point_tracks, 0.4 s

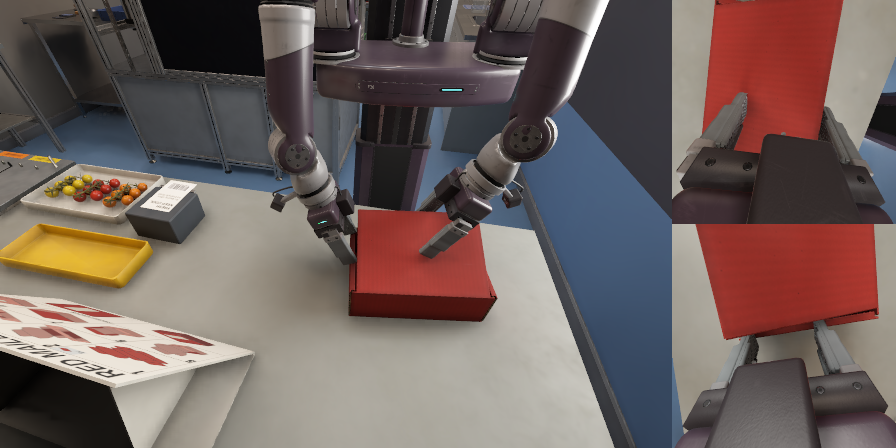R 24 37 603, 41 68 60, -5 68 -73, 70. L 169 15 573, -48 62 62, 6 -68 73, 86. Base. Camera 527, 0 -74 -68
0: (320.5, 197.6, 0.530)
1: (347.6, 226.4, 0.636)
2: (346.8, 259.2, 0.570)
10: (472.8, 186.6, 0.499)
11: (420.2, 212.5, 0.611)
12: (429.1, 251.9, 0.534)
base: (0.000, 0.000, 0.000)

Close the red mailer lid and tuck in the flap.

0: (321.5, 200.3, 0.533)
1: (347.8, 228.2, 0.640)
2: (347.1, 261.4, 0.574)
10: (467.2, 189.4, 0.518)
11: (417.4, 212.9, 0.634)
12: (426.1, 254.0, 0.551)
